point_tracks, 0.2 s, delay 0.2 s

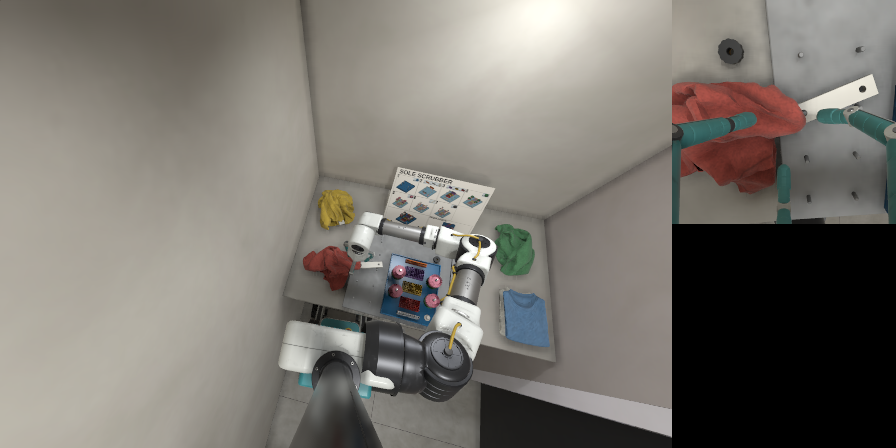R 87 171 1199, 0 41 91, 64 70 -31, 71, tips 0 -40 199, 40 23 199, -35 20 199. Base. Camera 2029, 0 -40 -92
0: (356.4, 253.1, 1.089)
1: (347.7, 253.7, 1.213)
2: (361.2, 268.9, 1.185)
3: (0.000, -0.040, 0.199)
4: (0.040, 0.023, 0.199)
5: (-0.035, 0.020, 0.199)
base: (0.000, 0.000, 0.000)

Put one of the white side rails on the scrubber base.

0: (356.7, 253.2, 1.090)
1: (349.2, 252.8, 1.215)
2: (360.7, 269.6, 1.184)
4: (0.040, 0.023, 0.200)
